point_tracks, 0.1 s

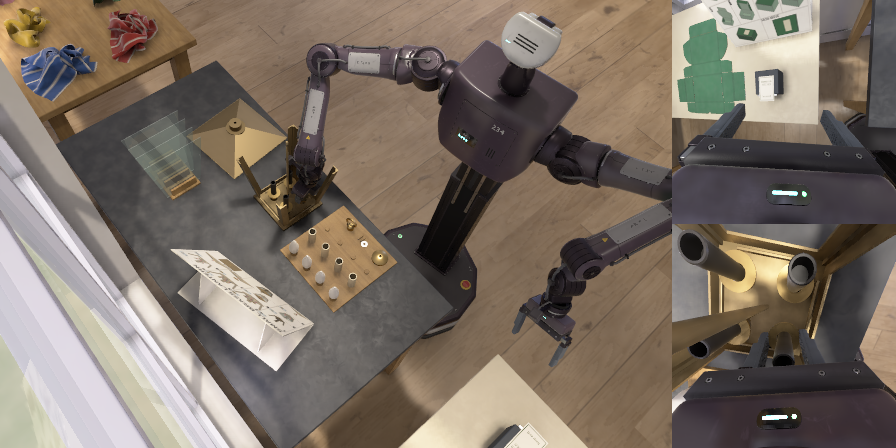R -119 -103 1958, -21 38 90, 57 -70 42, 43. L 500 304 1385, -15 82 55, -54 -54 65, 110. Base. Camera 1725, 7 -47 -88
0: (306.9, 179.0, 1.850)
1: (296.1, 200.2, 1.945)
2: (306.6, 188.1, 1.972)
10: (551.4, 308.8, 1.319)
11: (514.3, 326.9, 1.427)
12: (554.5, 362.0, 1.343)
base: (0.000, 0.000, 0.000)

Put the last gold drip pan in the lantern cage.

0: (306.7, 178.9, 1.851)
1: (295.1, 201.3, 1.943)
2: (307.7, 186.9, 1.975)
10: (551.4, 308.9, 1.319)
11: (514.3, 326.9, 1.427)
12: (554.4, 362.0, 1.343)
